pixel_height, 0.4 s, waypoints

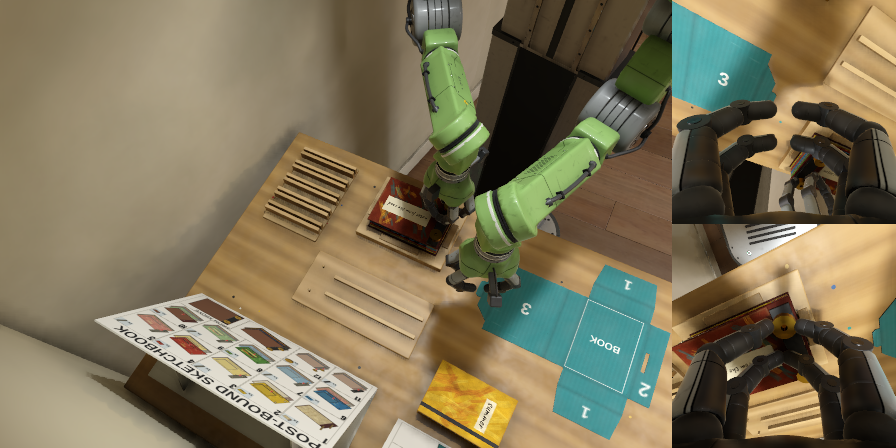R 135 942 502, 0 100 0, 64 0 -77, 18, tips 19 -16 146, 18 18 146, -18 5 146, -18 -7 146. L 176 897 330, 0 100 0, -100 0 7, 12, tips 18 14 131, 18 -14 131, -18 -14 131, -18 14 131. Base. Camera 1014, -8 89 45, 100 9 0

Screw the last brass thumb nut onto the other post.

R442206073500536500485t500509497i499488495m500489495r500510495 L477280117500500500499t500500500i500500500m500500500r500500500 B500500500
